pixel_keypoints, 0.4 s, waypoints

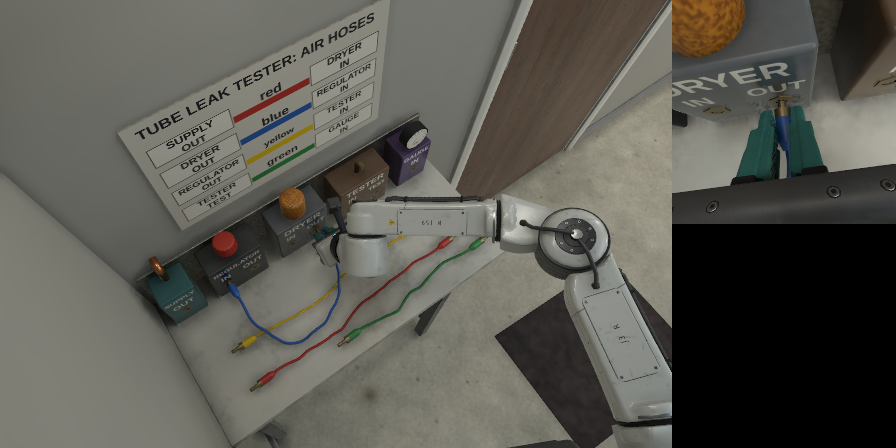R -28 27 1083, -36 -13 92, 82 -52 25, 15. Camera 1041, -1 -45 -90

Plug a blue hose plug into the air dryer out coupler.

R505527503481517505489510501
